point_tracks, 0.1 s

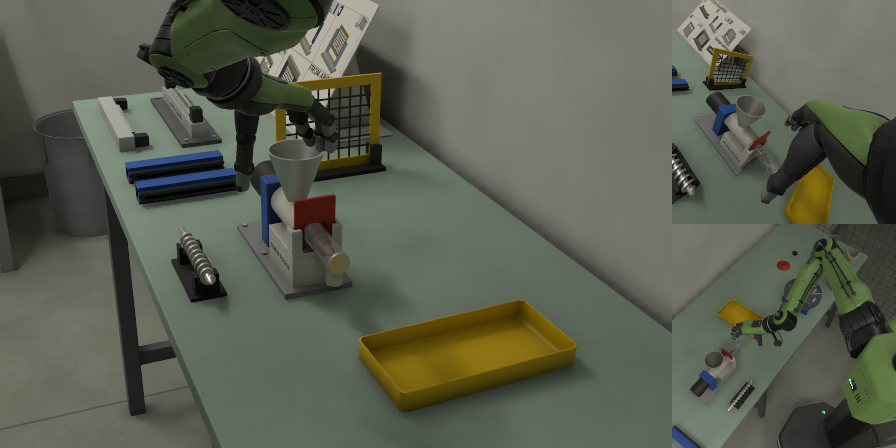R -68 -77 1030, 7 80 60, 68 -48 55, 96, tips 15 -12 123, 21 106 124, 4 106 125, -13 107 122. Camera 615, 1 -90 -45
0: (266.4, 67.7, 0.959)
1: (242.3, 180.4, 0.998)
2: (312.3, 138.2, 1.062)
3: (0.015, -0.012, 0.123)
4: (0.021, 0.106, 0.124)
5: (0.004, 0.106, 0.125)
6: (-0.013, 0.107, 0.122)

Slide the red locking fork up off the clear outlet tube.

0: (278.4, 81.5, 0.963)
1: (254.8, 191.3, 1.010)
2: (332.0, 150.3, 1.060)
